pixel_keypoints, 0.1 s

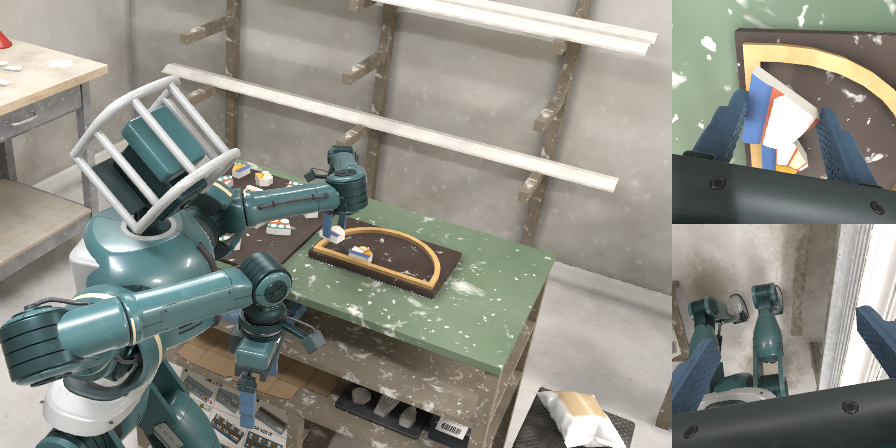R -116 257 1198, -8 86 50, -21 47 -85, 110. L -4 11 2102, -9 86 50, 61 -35 71, 55. Base. Camera 1965, 8 -86 -50

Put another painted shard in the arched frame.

L510451502511501501500517502
